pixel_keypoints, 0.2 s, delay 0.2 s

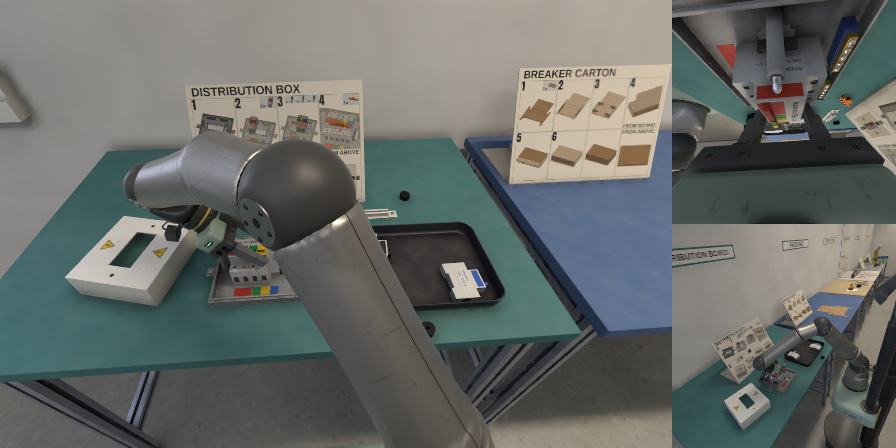R -149 49 640, 68 49 55, -8 -69 72, 53. Base. Camera 548, 0 -72 -69

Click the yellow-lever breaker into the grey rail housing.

R371481483422547487425510482 B500500500
